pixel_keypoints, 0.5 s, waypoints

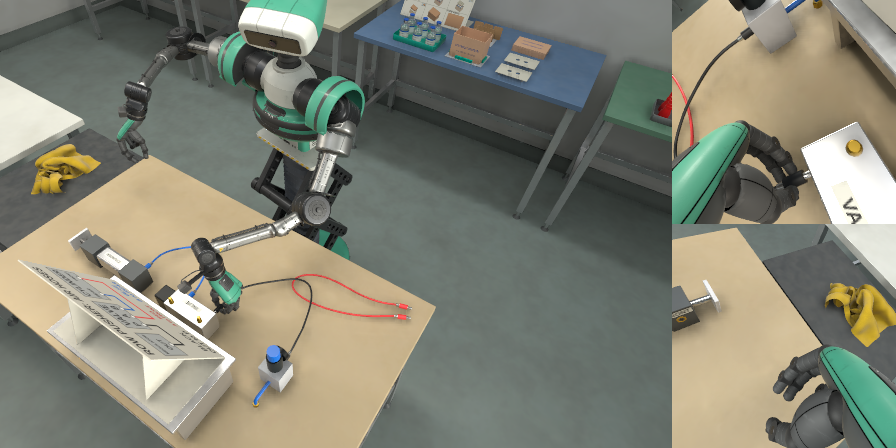R -671 -230 1484, 29 81 50, -95 21 22, 25, tips 15 27 124, 24 67 125, 6 67 125, -10 40 66, -22 40 59. L -343 243 1290, -37 53 76, -83 -55 -2, 8, tips 15 -36 124, 24 -59 125, 6 -59 125, -10 -43 56, -22 -42 51. Base. Camera 1184, 4 -67 -74

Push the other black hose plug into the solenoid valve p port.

R286350500309397501300400499t500500500i500500500m500501501r500500500l501500499 L390597496380620496386625496t503485495i499507498m499507497r500500500l500500500
